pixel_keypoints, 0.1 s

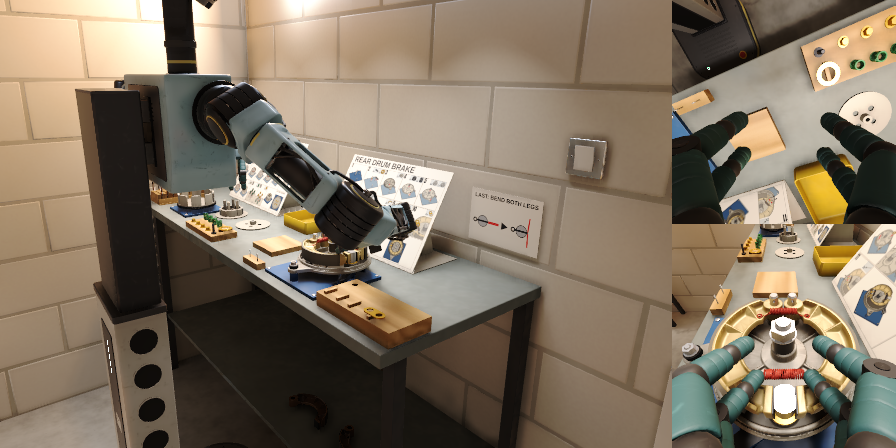R 28 45 1317, -53 25 81, 80 -17 57, 49, tips 18 -33 131, 19 32 131, -19 27 134, -19 -27 134. L -310 -127 1561, 0 96 28, -25 -27 93, 62, tips 18 39 131, 19 -39 131, -19 -39 132, -19 40 132. Base. Camera 527, 0 -96 -29

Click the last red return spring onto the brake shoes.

R536506499498527497521518501t500501500i500500500m500489498r500508499 L398380500399434502401442497t500500500i500500500m500500500r500500500 B500500500
